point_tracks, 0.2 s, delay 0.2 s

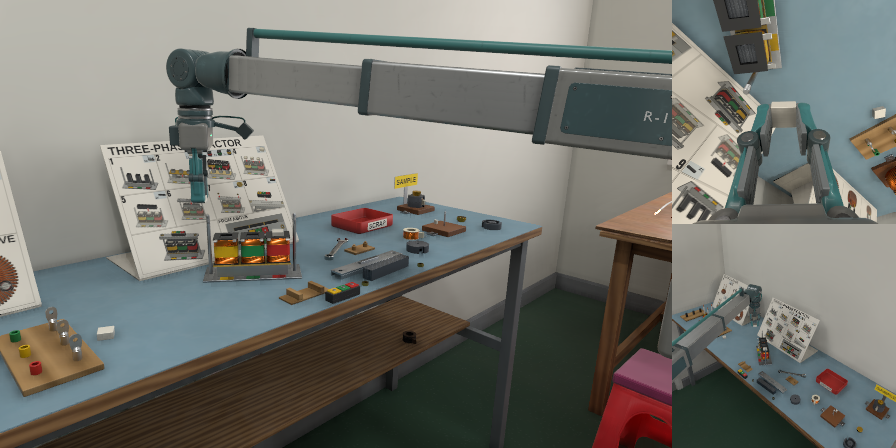R -265 -61 960, -2 97 26, 9 26 -96, 23. Base. Camera 384, 1 -97 -26
0: (195.3, 128.6, 0.929)
1: (200.5, 189.2, 0.981)
2: (196.5, 193.6, 0.939)
base: (0.000, 0.000, 0.000)

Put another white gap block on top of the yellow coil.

0: (220.9, 157.2, 0.992)
1: (223.6, 213.3, 1.038)
2: (222.6, 216.9, 1.010)
